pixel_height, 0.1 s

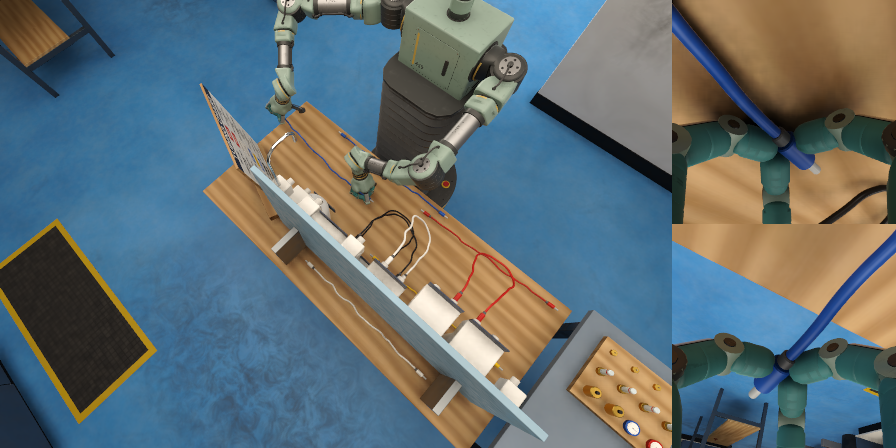R -318 1221 938, -30 93 20, -69 -7 -72, 9, tips 0 -15 132, 9 7 131, -5 9 131. L 57 1296 558, 16 95 -25, 70 7 71, 9, tips 0 16 132, 9 -8 130, -5 -9 129. Base. Camera 1301, -5 94 33, 100 5 0

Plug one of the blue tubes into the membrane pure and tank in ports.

R278113081500500500491t500511494i491493493m506491493 L365196025500500500491t500490495i492507494m504508494 B500500500
